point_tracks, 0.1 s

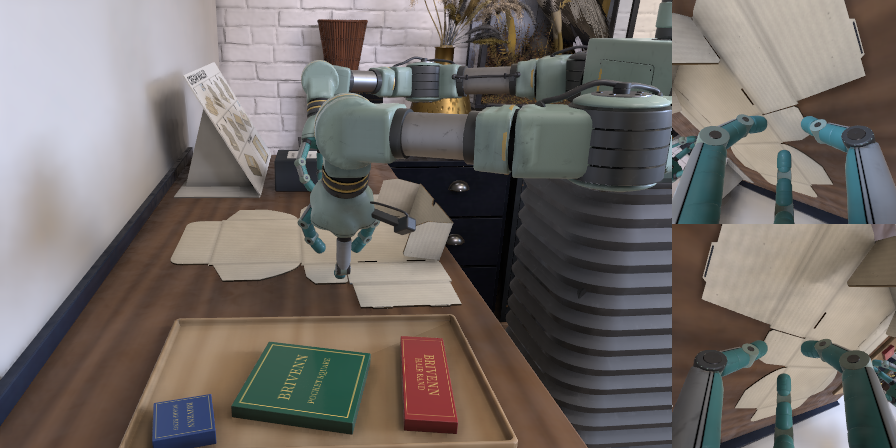R -25 -80 1172, 4 98 -18, 8 -18 -98, 44, tips 0 -30 147, 26 15 146, -26 15 147. L 5 42 831, -5 64 76, 6 77 -64, 45, tips 0 31 147, 27 -15 147, -26 -15 146. Base. Camera 370, 1 -94 -34
0: (321.0, 129.9, 1.194)
1: (321.9, 188.3, 1.204)
2: (323.8, 180.7, 1.141)
3: (0.000, -0.030, 0.147)
4: (0.026, 0.015, 0.146)
5: (-0.026, 0.015, 0.147)
10: (343.2, 196.5, 0.739)
11: (339.8, 269.4, 0.810)
12: (337.0, 234.4, 0.852)
13: (0.000, 0.031, 0.147)
14: (0.027, -0.015, 0.147)
15: (-0.026, -0.015, 0.146)
base: (0.000, 0.000, 0.000)

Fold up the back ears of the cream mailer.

0: (320.4, 134.6, 1.192)
1: (321.2, 193.0, 1.202)
2: (323.0, 185.8, 1.139)
4: (0.027, 0.015, 0.146)
5: (-0.025, 0.015, 0.147)
10: (340.8, 202.2, 0.746)
11: (337.7, 274.2, 0.817)
12: (334.9, 239.1, 0.859)
15: (-0.026, -0.014, 0.147)
